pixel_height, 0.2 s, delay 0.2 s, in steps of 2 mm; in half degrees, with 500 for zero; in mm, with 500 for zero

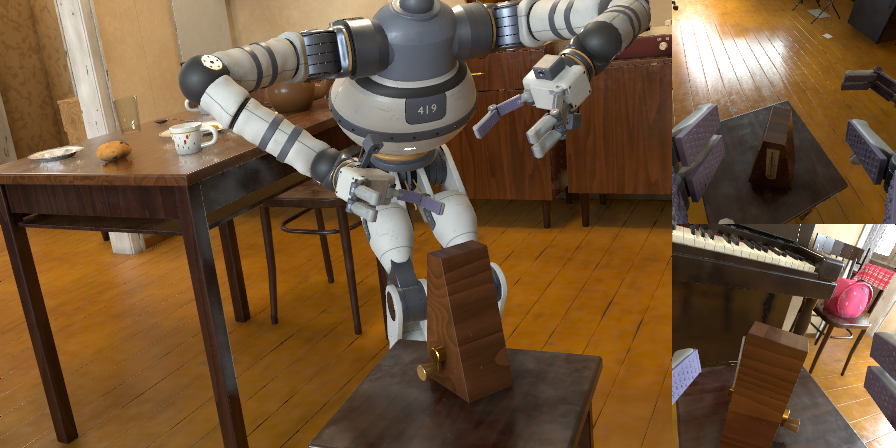R 71 331 1163, 52 17 -84, -79 -27 -55, 120. L 222 232 1137, -75 45 -49, -59 -10 80, 96. Camera 1063, -4 28 96, 99 13 0

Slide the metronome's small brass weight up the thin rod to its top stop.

R417211364508535470500 L500134419481517509500
